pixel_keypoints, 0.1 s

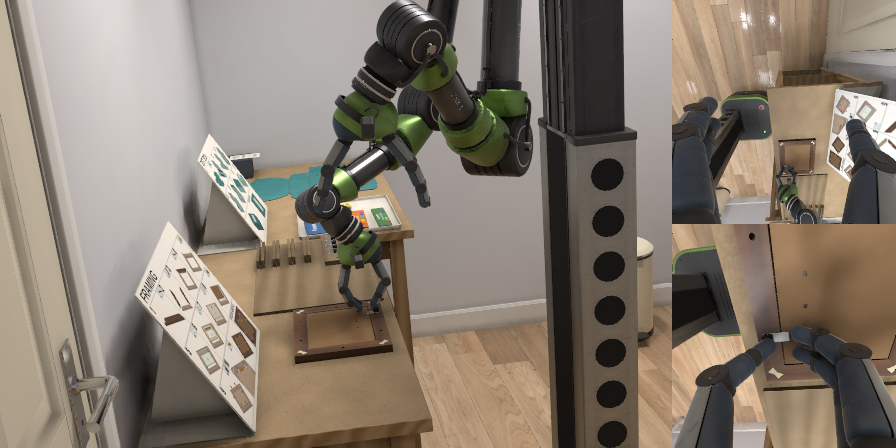R 62 162 1782, 13 95 28, -99 14 -2, 16, tips 0 -17 145, 12 16 147, -12 16 146. L 51 -36 1214, 9 96 26, -99 6 10, 126, tips 0 75 145, 12 -74 147, -12 -74 147. Base. Camera 1502, -11 -95 -28

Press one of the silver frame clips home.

R521536501539614501519619501t500500500i500500500m500499500 L528336500484466500586456500 B500500500
